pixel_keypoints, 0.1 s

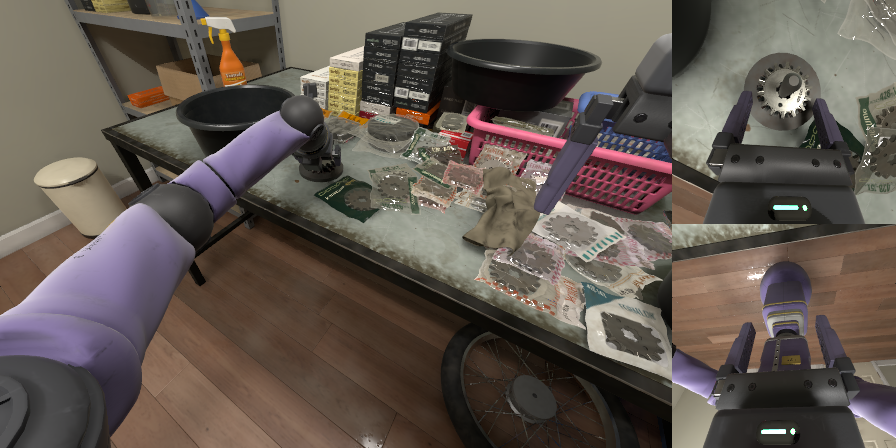R 184 -6 177, 0 73 68, 83 37 -41, 68. L -35 -137 577, 8 10 99, 99 9 -9, 68. Camera 329, 0 -73 -68

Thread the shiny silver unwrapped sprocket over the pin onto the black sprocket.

R922117498704451500867524500 L472362479503400484461396484
